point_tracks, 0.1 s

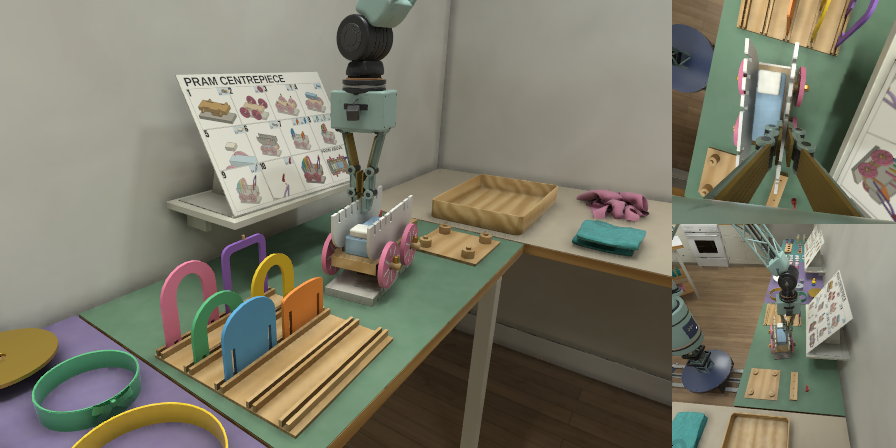R 59 -49 1006, 0 94 34, -89 -15 43, 5. Base. Camera 462, 0 -94 -34
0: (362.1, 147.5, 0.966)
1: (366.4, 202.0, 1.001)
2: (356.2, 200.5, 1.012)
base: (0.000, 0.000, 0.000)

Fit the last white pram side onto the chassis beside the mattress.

0: (362.4, 149.9, 0.967)
1: (365.3, 204.0, 1.003)
2: (357.1, 202.8, 1.012)
